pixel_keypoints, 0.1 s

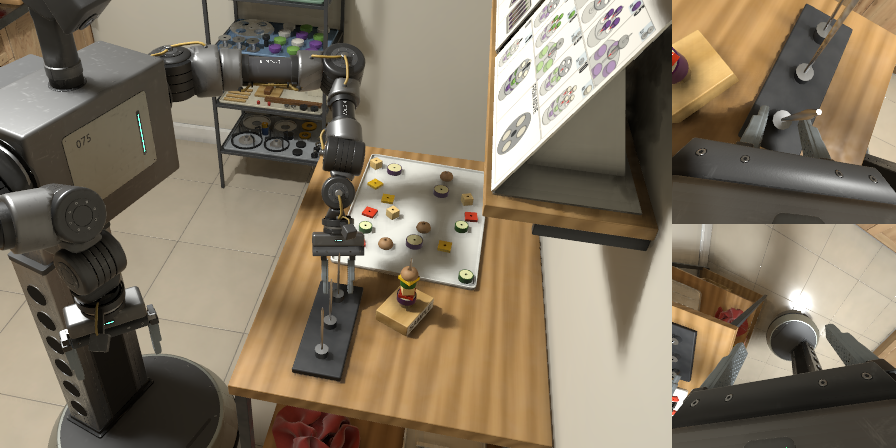R -346 213 1036, -3 77 63, -89 27 -36, 110. L 4 139 1420, 0 99 11, -100 1 -5, 42. Base. Camera 1053, 3 -77 -63

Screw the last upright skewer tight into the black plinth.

R268620500 L501518505496598506506599505 B500500500
